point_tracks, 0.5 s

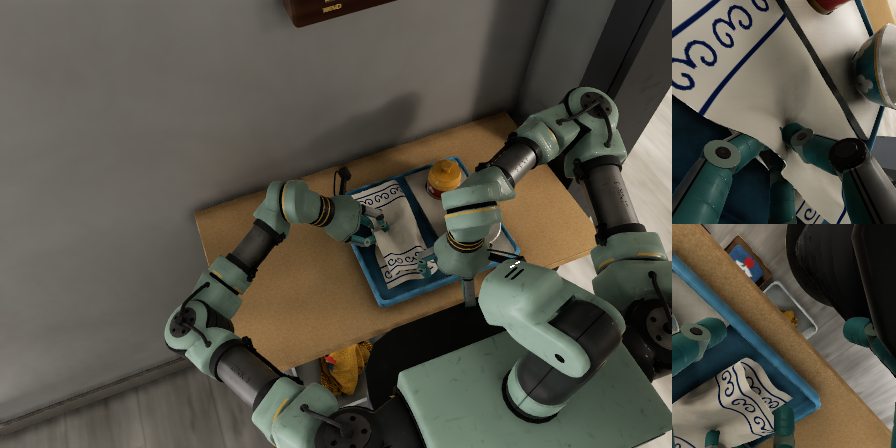R 221 103 989, 9 54 84, -77 57 -28, 94, tips 0 -55 147, 48 28 147, -47 27 147. L 94 10 1140, 76 21 61, 61 -54 -58, 0, tips 0 7 148, 6 -6 149, -6 -6 149. Base. Camera 1006, -5 -54 -84
0: (462.2, 246.3, 0.888)
1: (477.1, 260.8, 1.005)
2: (432.7, 298.0, 0.973)
3: (0.000, -0.055, 0.147)
4: (0.048, 0.028, 0.147)
5: (-0.047, 0.027, 0.147)
10: (336.1, 215.1, 1.066)
11: (382.5, 225.1, 1.134)
12: (376.2, 230.1, 1.145)
13: (0.000, 0.007, 0.148)
14: (0.006, -0.006, 0.149)
15: (-0.006, -0.006, 0.149)
base: (0.000, 0.000, 0.000)

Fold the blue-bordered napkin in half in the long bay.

0: (441.4, 232.6, 0.909)
1: (448.4, 248.2, 1.026)
2: (429.3, 281.9, 0.995)
3: (0.000, -0.042, 0.147)
4: (0.029, 0.017, 0.147)
5: (-0.027, 0.016, 0.147)
10: (336.1, 215.1, 1.066)
11: (384.7, 223.3, 1.130)
12: (374.1, 231.9, 1.149)
13: (0.000, -0.011, 0.138)
14: (-0.015, 0.008, 0.134)
15: (0.014, 0.008, 0.134)
